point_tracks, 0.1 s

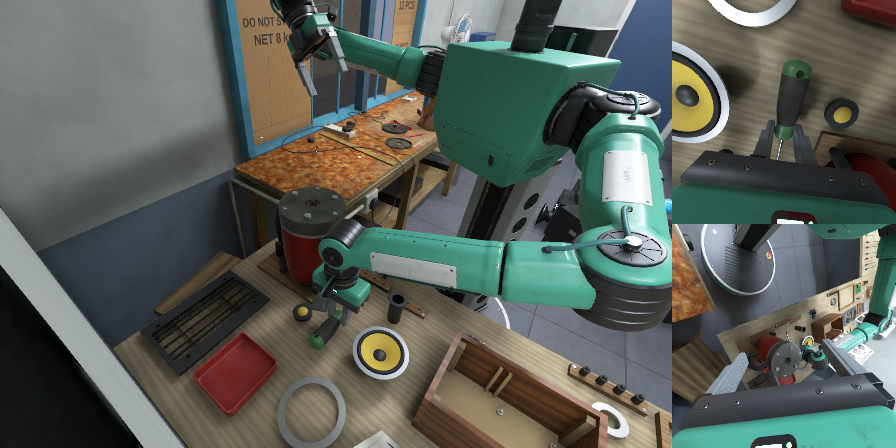R -24 -343 726, 39 90 20, 62 -10 -78, 110. L 6 201 670, -4 79 61, -81 -38 44, 26. Base. Camera 602, 4 -79 -61
0: (304.2, 27.7, 0.703)
1: (309.8, 91.1, 0.777)
2: (342.5, 65.4, 0.676)
10: (340.4, 276.9, 0.597)
11: (329.4, 308.9, 0.680)
12: (346.7, 319.6, 0.659)
base: (0.000, 0.000, 0.000)

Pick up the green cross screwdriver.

0: (304.3, 27.6, 0.703)
1: (309.9, 91.0, 0.777)
2: (342.6, 65.3, 0.676)
10: (341.6, 262.0, 0.570)
11: (335.6, 299.8, 0.648)
12: (342.3, 305.4, 0.637)
